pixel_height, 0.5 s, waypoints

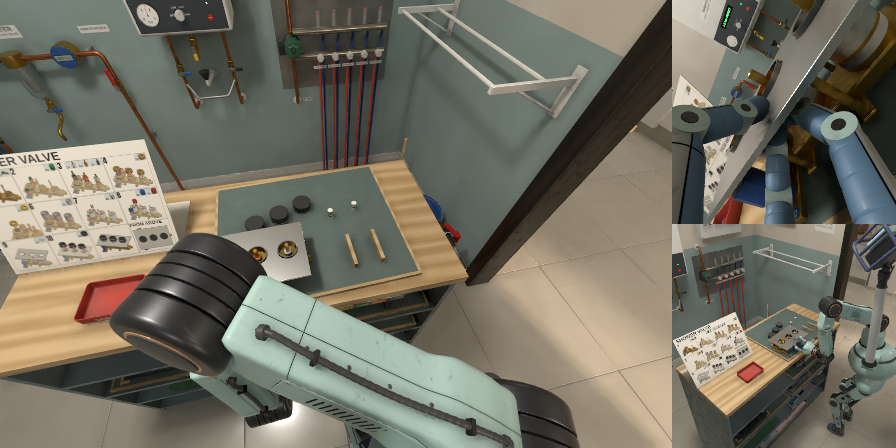R -180 598 308, -23 1 97, 1 100 -1, 6, tips 0 -20 144, 5 -5 144, -5 -5 144. Base. Head -17 52. Camera 669, 0 78 62, 100 0 0

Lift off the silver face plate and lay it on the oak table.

R257274093503499500531t500528483i464487465m536487465 B500500500
